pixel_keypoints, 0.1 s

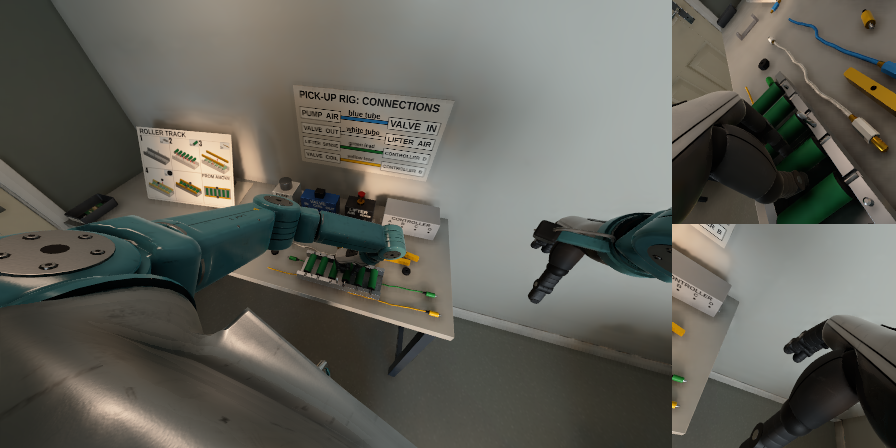R 336 72 370, 0 68 73, 57 -60 56, 96, tips 15 -12 123, 21 106 124, 4 106 125. L 36 150 714, 0 70 71, 96 20 -20, 10, tips 16 -29 125, 16 -63 126, 6 -45 63. Base. Head 35 47. Camera 667, 0 -68 -73

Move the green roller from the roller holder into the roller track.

L511536498513570504507568501t501489497i501511497m500500500 B500500500
